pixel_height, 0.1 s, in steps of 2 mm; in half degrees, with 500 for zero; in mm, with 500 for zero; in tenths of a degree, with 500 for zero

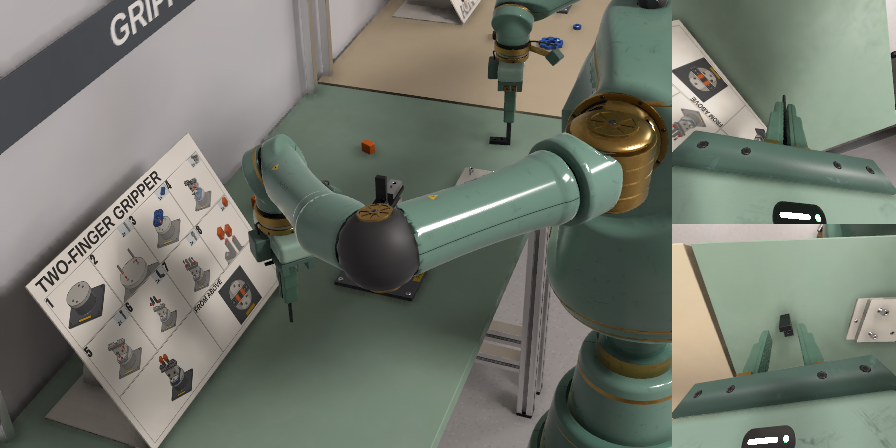R 293 998 1768, 1 100 1, -19 1 -98, 36. L -120 907 1114, 0 100 0, 40 0 -92, 4. Base. Camera 1923, -3 58 81, 100 6 0

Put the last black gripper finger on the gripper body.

R509119452 L287290508500500500496 B500500500
